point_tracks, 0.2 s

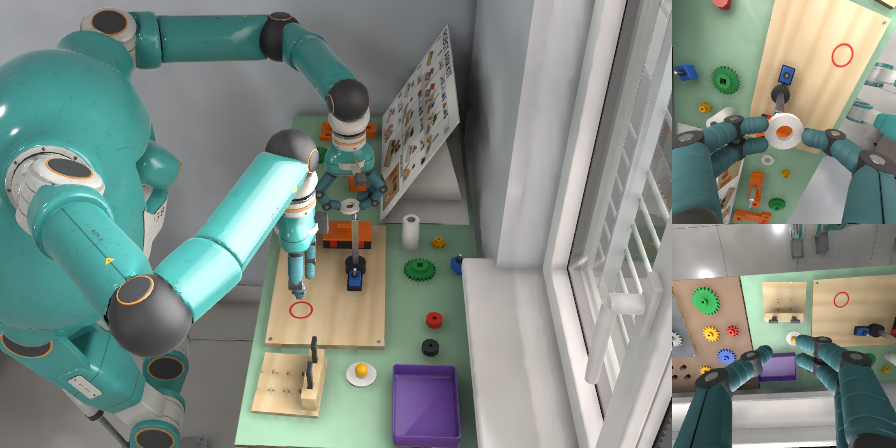R -54 87 1218, 3 76 64, 7 -64 76, 25, tips 0 -21 145, 12 21 146, -12 21 146. L 27 -32 1498, 2 77 64, -98 14 -14, 32, tips 0 26 130, 12 -23 130, -12 -23 130. Base. Camera 1114, -3 -76 -65
0: (295.2, 219.4, 1.141)
1: (298.4, 289.5, 1.201)
2: (301.4, 269.1, 1.235)
3: (0.000, -0.021, 0.145)
4: (0.012, 0.021, 0.146)
5: (-0.012, 0.021, 0.146)
10: (348.3, 154.0, 1.420)
11: (335.8, 208.0, 1.494)
12: (362.4, 204.2, 1.501)
13: (0.000, 0.026, 0.130)
14: (0.012, -0.023, 0.130)
15: (-0.012, -0.023, 0.130)
base: (0.000, 0.000, 0.000)

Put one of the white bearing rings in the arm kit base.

0: (295.2, 219.3, 1.141)
1: (298.4, 289.5, 1.201)
2: (301.4, 268.9, 1.236)
10: (351.3, 157.2, 1.416)
11: (342.7, 210.8, 1.491)
12: (361.9, 207.9, 1.495)
13: (0.000, 0.023, 0.128)
14: (0.012, -0.021, 0.129)
15: (-0.012, -0.020, 0.130)
